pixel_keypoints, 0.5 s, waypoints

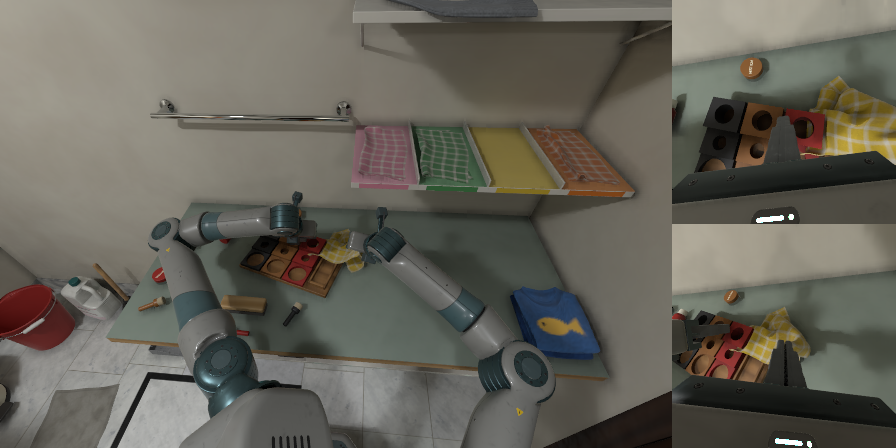R 72 68 956, -17 7 98, 95 27 15, 2. L -113 47 1052, 8 23 97, 100 4 -9, 0. Base. Camera 834, -3 -71 -71

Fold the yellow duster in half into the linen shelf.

R535540519525540519528540516 L459510508469522506463522507 B500500500
